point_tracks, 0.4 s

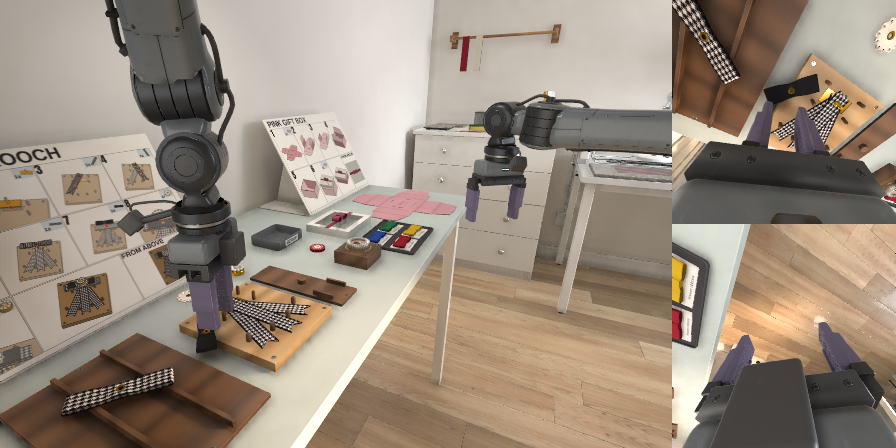R 356 -23 839, 1 94 34, 98 -7 16, 94. L -165 119 506, 1 94 34, 15 -34 93, 33. Base. Camera 344, -1 -94 -34
0: (498.7, 160.6, 0.798)
1: (468.0, 214.6, 0.830)
2: (513.8, 211.5, 0.848)
10: (203.5, 228.3, 0.465)
11: (223.2, 299.7, 0.530)
12: (206.0, 321.1, 0.481)
base: (0.000, 0.000, 0.000)

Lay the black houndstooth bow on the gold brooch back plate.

0: (498.7, 160.6, 0.798)
1: (468.0, 214.6, 0.830)
2: (513.8, 211.4, 0.848)
10: (146.5, 245.5, 0.413)
11: (170.7, 321.6, 0.480)
12: (157.9, 349.7, 0.428)
